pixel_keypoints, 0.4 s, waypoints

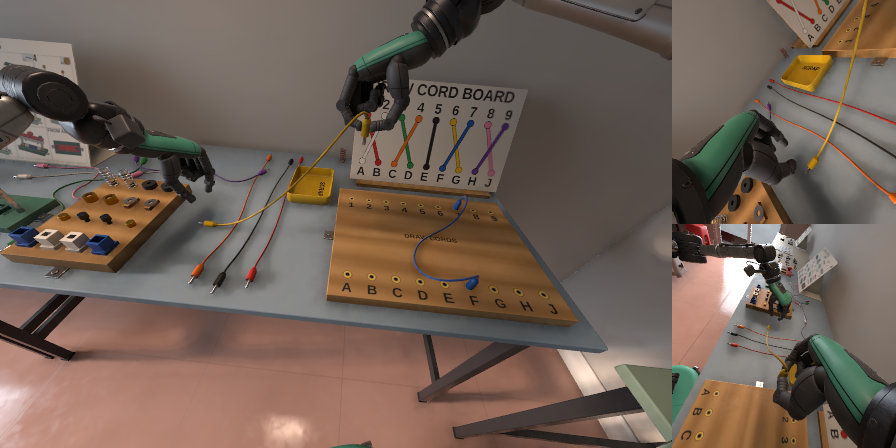R 44 -143 353, -16 88 45, -94 -28 20, 2, tips 18 33 106, 18 56 109, 6 45 63, -10 43 55, -22 42 51. L -278 -66 454, -5 72 70, -49 59 -64, 12, tips 15 -28 124, 15 -66 125, 7 -43 74, -10 -40 66, -22 -40 59. Base. Camera 1162, 6 -72 -69

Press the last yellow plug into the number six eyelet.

R546223503532366502522363499t500505496i503488493m500500500r500499501l500500500 L338367509355461503372447511t500500500i500500500m500500500r500500500l500500499 B500500500
